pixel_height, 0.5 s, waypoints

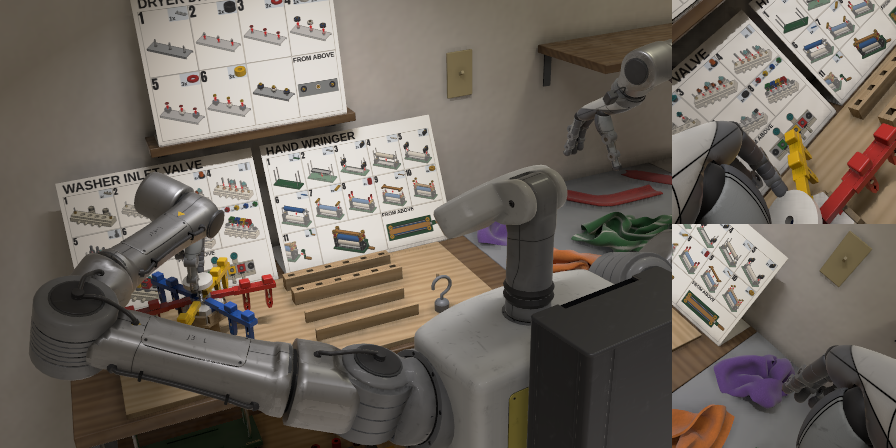R 485 576 1475, 0 100 0, -46 0 89, 104, tips 9 -10 133, 25 112 135, 7 113 135, -11 113 131. L -314 673 1256, -1 100 0, 5 0 -100, 33, tips 13 -15 134, 16 -80 135, 7 -48 68, -12 -47 60. Base. Camera 826, -3 42 91, 100 8 0

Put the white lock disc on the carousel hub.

R591156250t500500500 L198278147500500500485t501487498i501511499m500500500r500500500 B500500500
